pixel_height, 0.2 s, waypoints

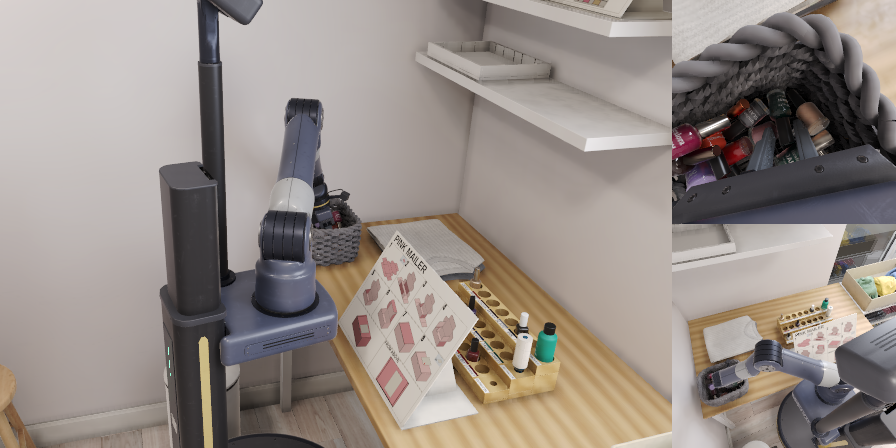R 33 981 1905, 34 94 -5, 14 -10 -99, 29. Base. Camera 1034, 2 44 90, 100 -4 0

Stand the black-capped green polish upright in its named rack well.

R332239054500500500483 B500500500
